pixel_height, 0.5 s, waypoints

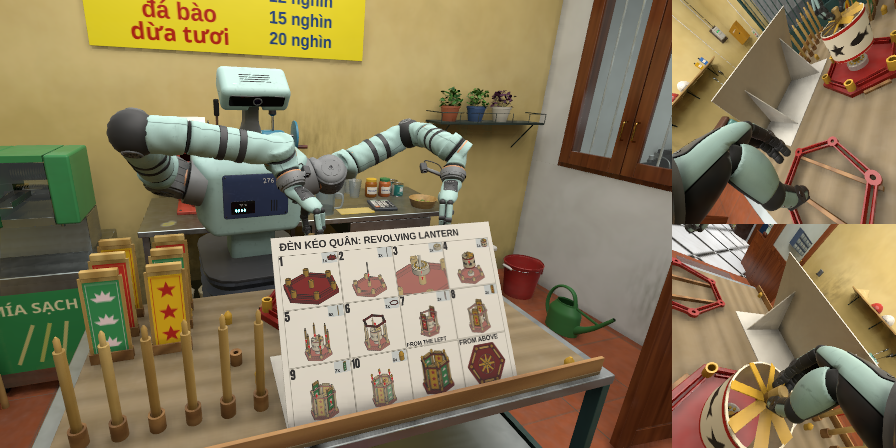R -42 316 816, 3 100 -1, 68 -3 -73, 9, tips 13 29 104, 18 50 105, 4 51 105. L 285 324 957, 0 100 0, 21 0 98, 40, tips 13 -13 104, 18 -66 105, 4 -66 105. Base. Camera 510, 1 33 94, 100 -3 0

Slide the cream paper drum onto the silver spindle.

R311239187500500500491t501507498i499493498m500499500 L442223186500500500501t500500500i500500500m500499500 B500500500
